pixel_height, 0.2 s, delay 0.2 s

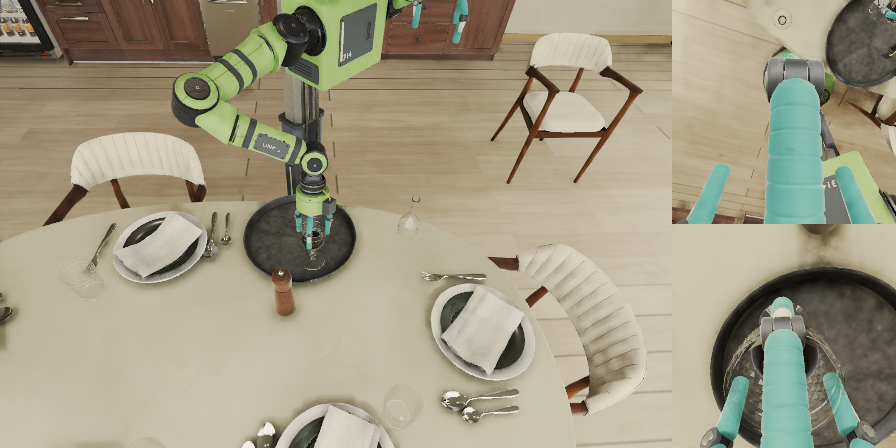R -36 791 633, -2 97 -23, -91 -11 -39, 75. L 239 335 839, 0 100 0, -67 0 -75, 102. Camera 937, 3 76 65, 100 -4 0

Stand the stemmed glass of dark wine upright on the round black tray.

R310238125501501501492 L441030602
